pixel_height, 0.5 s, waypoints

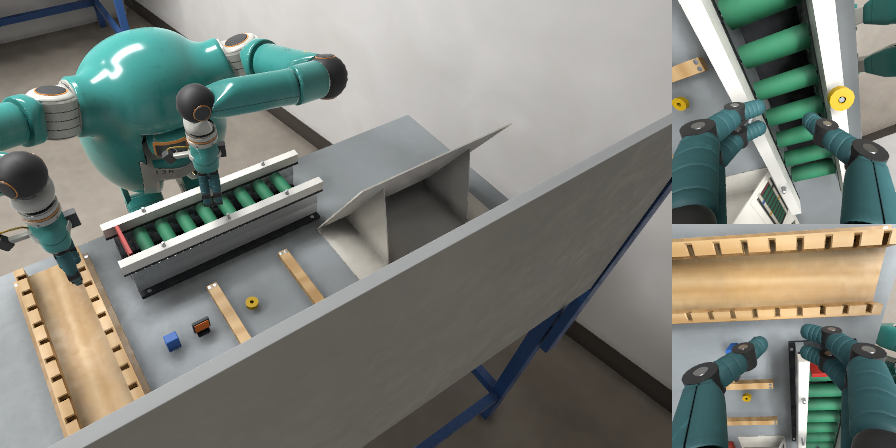R -445 800 575, 0 100 -1, -56 1 83, 31, tips 0 -25 145, 12 24 146, -12 24 146. L -231 830 817, 0 100 1, -23 -1 97, 35, tips 0 27 145, 12 -26 147, -12 -25 146. Base. Camera 984, 4 75 66, 100 -5 0

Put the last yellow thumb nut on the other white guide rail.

R072268184500500500501t500500500i500500500m500500500 L221212145500387499501t500500500i500500500m500500500 B500500500
